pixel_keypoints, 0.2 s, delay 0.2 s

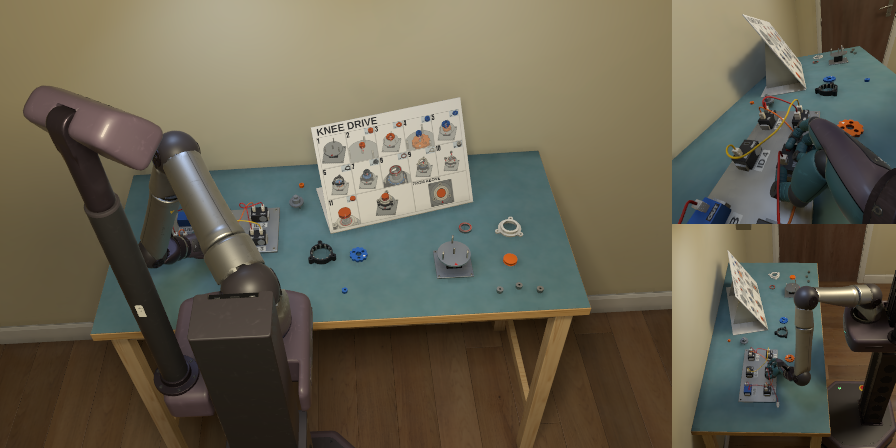R -333 27 1928, 7 -11 99, 100 -7 -8, 16, tips 17 26 106, 17 69 107, 6 44 74, -10 41 65, -22 39 59. Base. Camera 1429, -7 -69 -72

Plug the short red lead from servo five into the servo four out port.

R368521499372513499388512499t501499500i500500500m500500500r500498501l501500500 B500500500
